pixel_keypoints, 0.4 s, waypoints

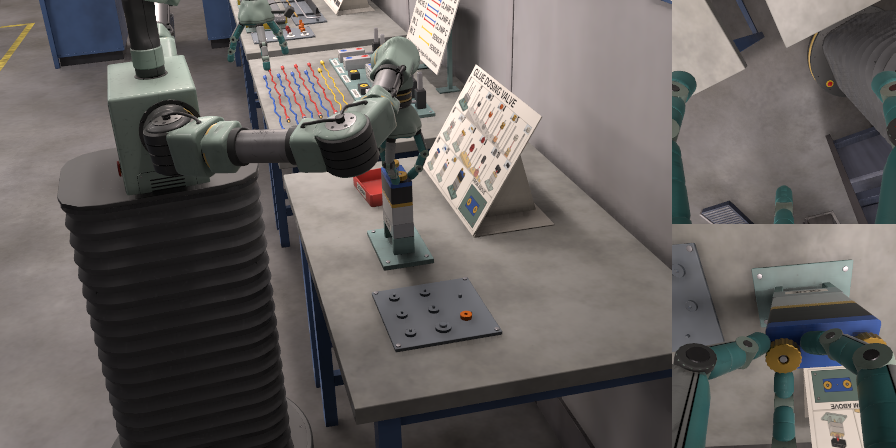R 131 -104 1656, 7 89 45, 42 -44 80, 30, tips 0 -22 147, 21 12 146, -21 12 147. L -192 -427 2057, 7 89 45, 25 42 -87, 142, tips 0 82 147, 71 -41 147, -71 -41 147. Base. Camera 864, -7 -89 -45

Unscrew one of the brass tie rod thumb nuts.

R560340500565427505559419495t500524486i469482480m531482479 L419180500
